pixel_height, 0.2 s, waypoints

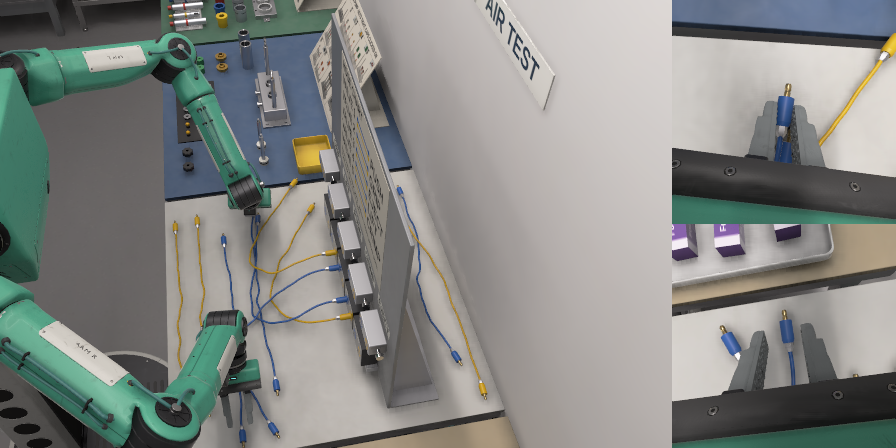R -201 1295 576, 11 82 -56, -98 -1 -19, 31. L -228 1318 1214, -3 82 57, 100 0 6, 14. Base. Camera 1355, 0 76 65, 100 0 0

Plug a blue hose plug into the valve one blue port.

R239418060 L253199057500516500486
